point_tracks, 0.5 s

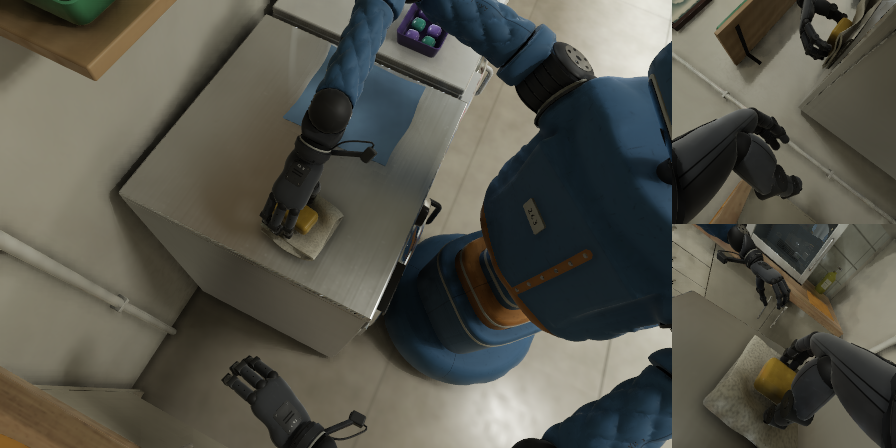R -76 -18 794, -12 43 89, -55 72 -42, 68, tips 16 4 124, 27 89 125, 6 89 125, -16 89 121. L -149 281 721, -66 1 75, 40 85 33, 52, tips 17 -12 124, 27 -81 124, 6 -81 124, -16 -81 121. Camera 1618, 9 -39 -92
0: (298.8, 181.8, 0.687)
1: (309.2, 198.0, 0.813)
2: (282.8, 230.1, 0.776)
3: (0.016, 0.004, 0.124)
4: (0.027, 0.089, 0.125)
5: (0.006, 0.089, 0.125)
6: (-0.016, 0.089, 0.121)
10: (290.4, 402.4, 0.631)
11: (260.6, 395.4, 0.733)
12: (241.7, 366.1, 0.709)
13: (0.017, -0.012, 0.124)
14: (0.027, -0.081, 0.124)
15: (0.006, -0.081, 0.124)
16: (-0.016, -0.081, 0.121)

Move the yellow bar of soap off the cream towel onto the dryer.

0: (298.8, 181.8, 0.687)
1: (303.9, 204.5, 0.805)
2: (288.5, 223.1, 0.783)
3: (0.017, 0.017, 0.124)
4: (0.026, 0.074, 0.125)
5: (0.006, 0.073, 0.125)
6: (-0.015, 0.073, 0.121)
10: (290.3, 402.2, 0.631)
11: (260.6, 395.2, 0.733)
12: (241.7, 366.0, 0.709)
15: (0.006, -0.082, 0.124)
16: (-0.016, -0.082, 0.121)
